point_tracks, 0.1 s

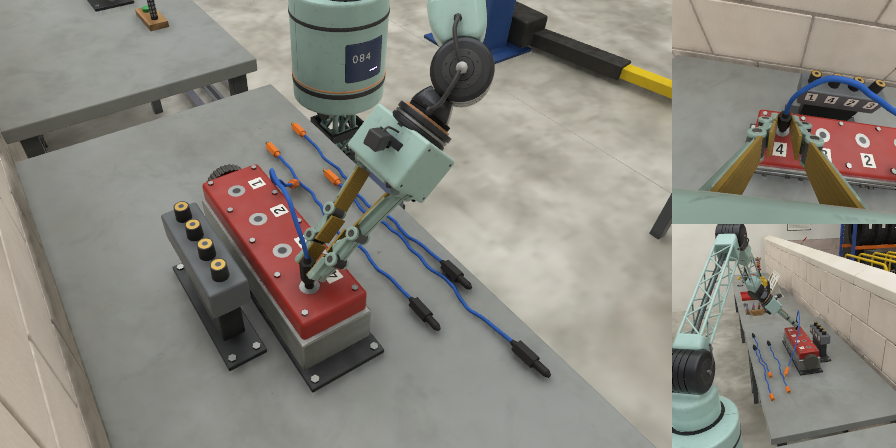R -28 54 835, -60 77 23, -53 -59 60, 24. Camera 798, 0 -72 -70
0: (364.8, 196.8, 0.808)
1: (324.2, 267.9, 0.822)
2: (309.3, 249.6, 0.848)

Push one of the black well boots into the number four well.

0: (363.7, 204.2, 0.818)
1: (319.8, 269.4, 0.839)
2: (312.9, 261.0, 0.852)
